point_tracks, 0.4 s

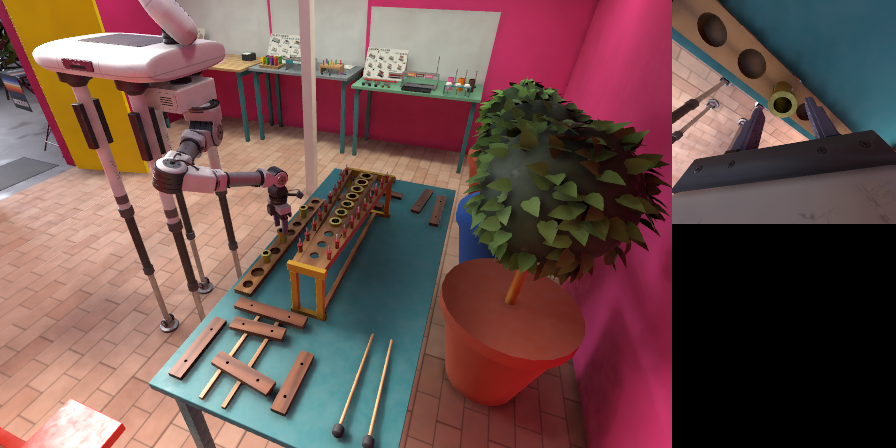R -218 13 1433, -1 82 57, 57 47 -68, 57. Base. Camera 933, 1 -82 -58
0: (277.8, 200.5, 1.365)
1: (275.8, 221.8, 1.459)
2: (284.8, 231.1, 1.407)
base: (0.000, 0.000, 0.000)

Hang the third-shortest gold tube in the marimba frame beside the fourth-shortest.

0: (278.1, 205.1, 1.379)
1: (276.1, 225.9, 1.473)
2: (285.0, 235.3, 1.421)
